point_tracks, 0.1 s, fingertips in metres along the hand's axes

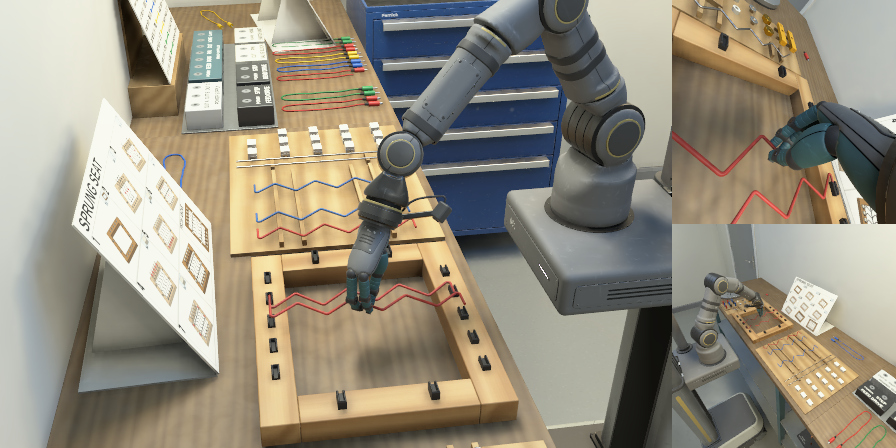R 46 113 1138, 2 84 54, -56 46 -69, 1, tips 12 32 105, 20 46 105, 6 46 106. Base. Camera 743, -2 -86 -51
0: (366.3, 232.1, 1.073)
1: (370.5, 297.6, 1.145)
2: (362.5, 305.4, 1.130)
3 thumb: (0.012, 0.032, 0.105)
4 index: (0.020, 0.046, 0.105)
5 middle: (0.006, 0.046, 0.106)
base: (0.000, 0.000, 0.000)

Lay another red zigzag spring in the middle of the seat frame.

0: (366.7, 239.5, 1.073)
1: (370.3, 302.4, 1.148)
2: (363.1, 310.1, 1.135)
3 thumb: (0.013, 0.035, 0.104)
4 index: (0.019, 0.045, 0.105)
5 middle: (0.005, 0.045, 0.105)
